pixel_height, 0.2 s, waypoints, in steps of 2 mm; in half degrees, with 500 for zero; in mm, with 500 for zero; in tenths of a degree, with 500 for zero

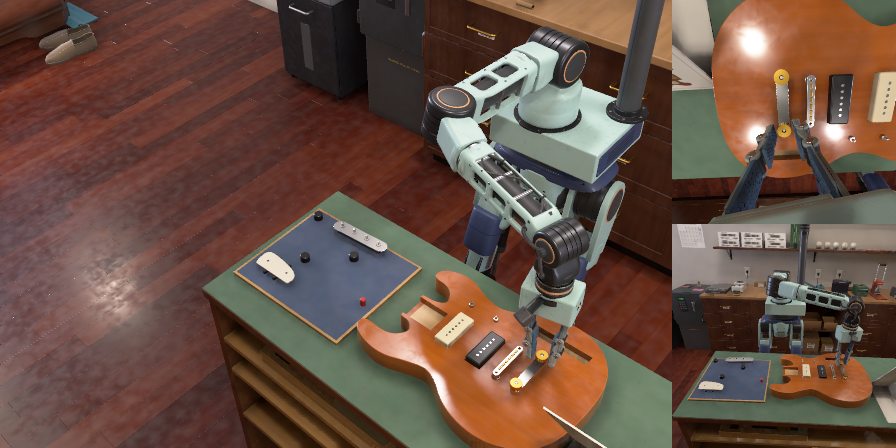R 304 1172 913, 1 100 1, -85 0 53, 29. Base. Camera 2097, -5 67 74, 100 7 0

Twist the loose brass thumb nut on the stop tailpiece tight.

R542350463500446500500 B500500500
